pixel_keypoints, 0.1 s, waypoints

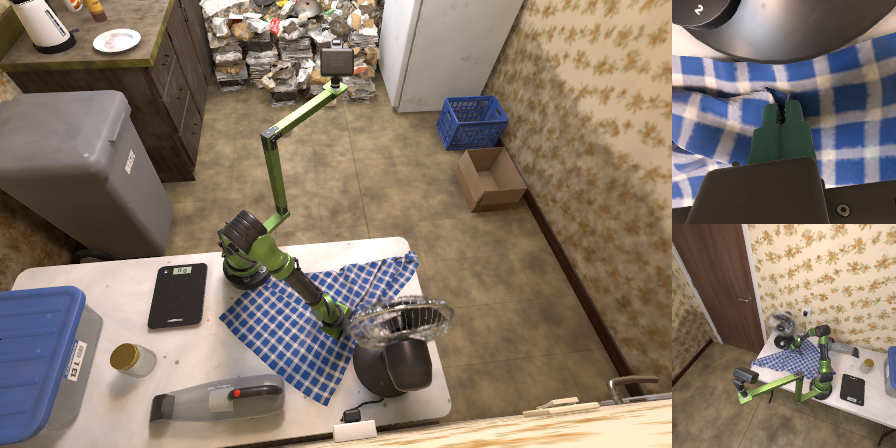R 36 340 1041, 33 54 78, -48 80 -35, 4. Camera 1819, 3 -55 -84

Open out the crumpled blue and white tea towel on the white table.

R498639499511653498510660501
